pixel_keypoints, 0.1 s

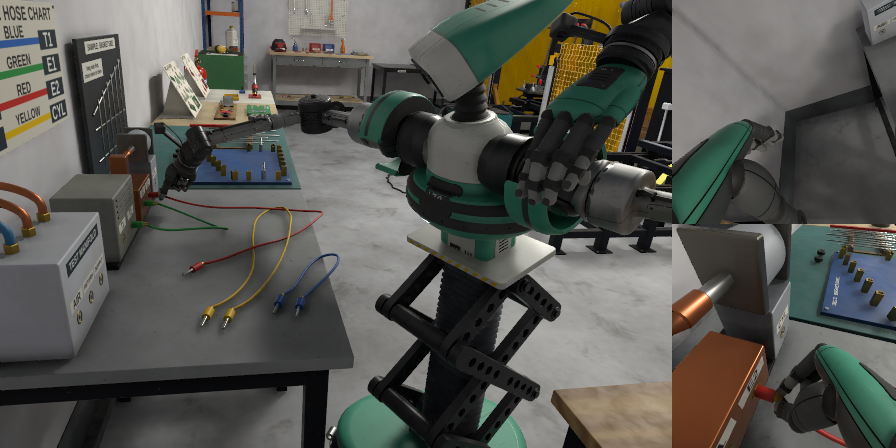R -488 -83 1387, -55 83 12, -17 -25 95, 0, tips 11 38 124, 16 54 126, 6 45 63, -10 42 56, -22 41 51. L 259 -49 579, -5 93 38, 81 -18 56, 96, tips 15 12 123, 21 -106 124, 4 -106 125, -13 -107 122, -28 -104 102. Base. Camera 520, 5 -93 -38

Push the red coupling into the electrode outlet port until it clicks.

R349400500326455500328453500t507527488i506471486m500500500r500500500l500500500 L745278500746427500692447500 B500500500
